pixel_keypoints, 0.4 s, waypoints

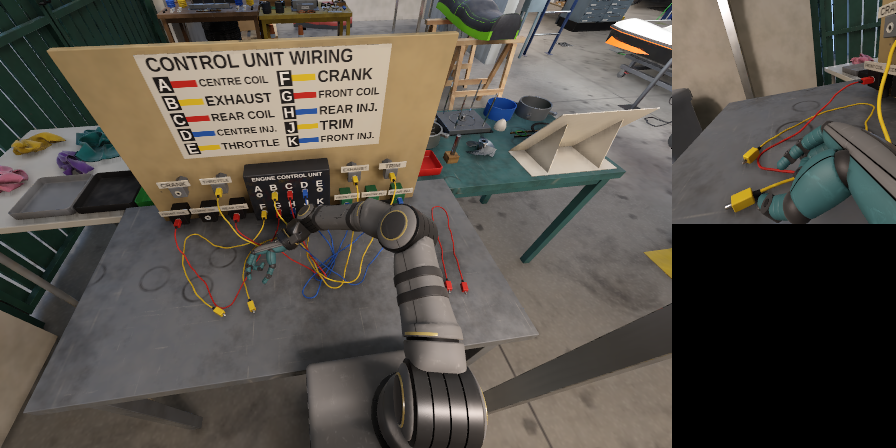R -210 145 733, -21 97 -9, -97 -19 17, 18, tips 12 18 104, 13 61 105, 5 37 62. Base. Head -8 49. Camera 706, 0 -66 -75

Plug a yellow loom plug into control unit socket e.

R424552502424621501408616501t499500500i500500500m500500501 B500500500
